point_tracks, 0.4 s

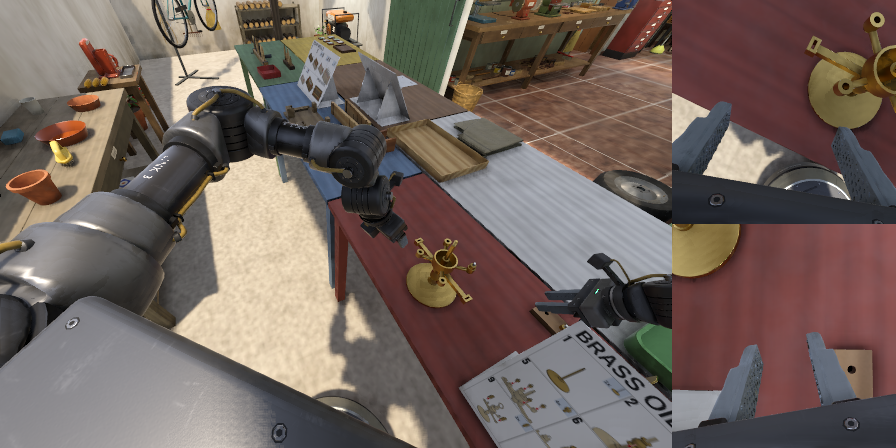R 511 186 600, -29 27 92, 81 -44 39, 38. L 135 19 633, 38 35 86, 62 59 -52, 84. Base. Camera 701, 0 -66 -75
0: (612.2, 301.2, 0.490)
1: (540.9, 306.9, 0.589)
2: (552.4, 293.5, 0.612)
10: (376.8, 212.3, 0.530)
11: (403.7, 243.4, 0.606)
12: (373.9, 218.6, 0.660)
base: (0.000, 0.000, 0.000)

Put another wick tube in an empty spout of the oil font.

0: (654.1, 330.1, 0.496)
1: (576.6, 331.1, 0.595)
2: (586.7, 316.8, 0.618)
10: (376.8, 212.2, 0.530)
11: (403.7, 243.3, 0.606)
12: (373.9, 218.5, 0.660)
